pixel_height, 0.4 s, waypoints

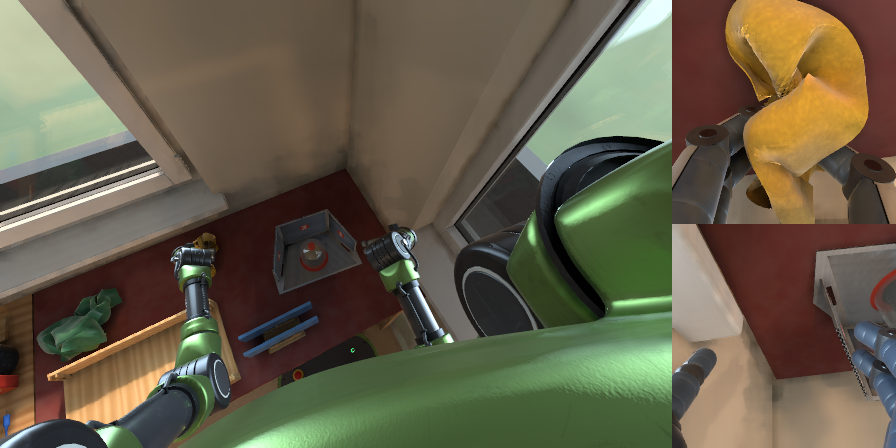R 143 796 357, -17 89 41, -93 -1 -36, 104, tips 0 -61 145, 12 60 147, -12 60 147. L -446 940 370, 3 90 44, -100 0 6, 1, tips 0 12 146, 12 -6 147, -12 -7 148. Base. Camera 967, 0 89 46, 100 0 0

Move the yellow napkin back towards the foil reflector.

R382239171500500500501t500499500i500501500m500501500 L206246073500500500499t500465478i500527483m500530482 B500500500
